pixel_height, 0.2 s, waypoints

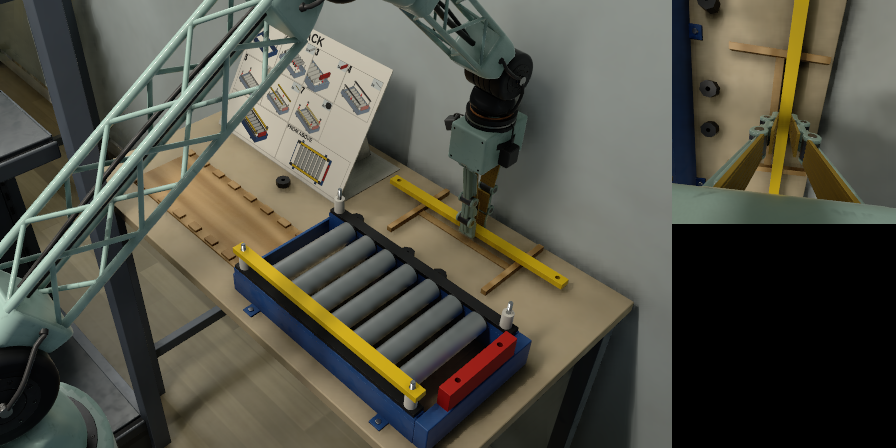R 275 953 1119, 0 100 0, 73 0 68, 21. Camera 990, 0 65 76, 100 0 0

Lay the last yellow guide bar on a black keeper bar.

R471213063501500499490
